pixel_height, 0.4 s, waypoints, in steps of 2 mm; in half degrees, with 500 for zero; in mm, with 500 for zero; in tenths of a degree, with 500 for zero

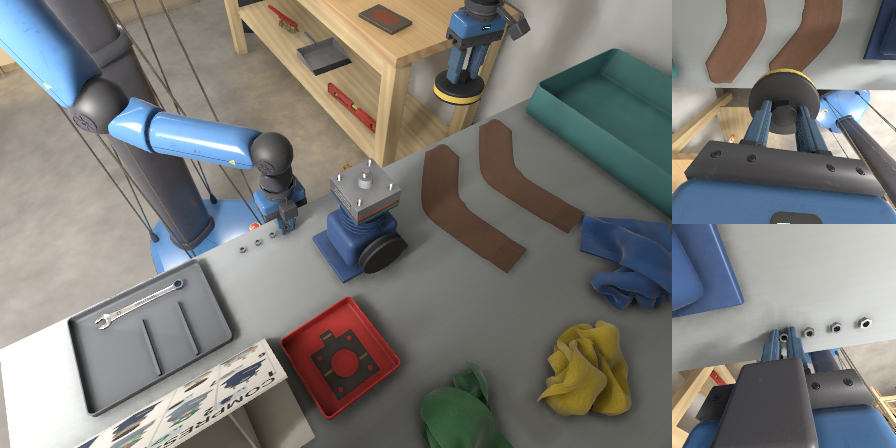R -113 715 491, 0 100 0, -85 0 -52, 12. L 264 482 717, 0 100 0, -93 0 -37, 36. Base. Camera 1589, 0 82 57, 100 0 0

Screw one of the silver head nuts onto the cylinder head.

R289213460501448500488 L462072554500500500464 B500500500
